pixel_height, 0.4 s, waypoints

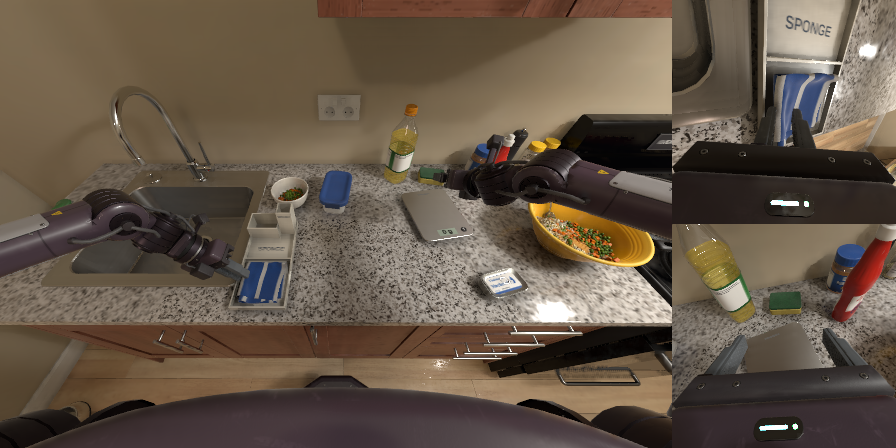R 344 409 510, 12 57 81, 99 0 -14, 100. L -247 530 270, 50 86 0, 86 -50 1, 20. Base. Head 0 50. Camera 576, 0 77 64, 100 0 0

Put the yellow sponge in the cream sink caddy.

R455177166500500500500 L219263100500500500500 B500500500
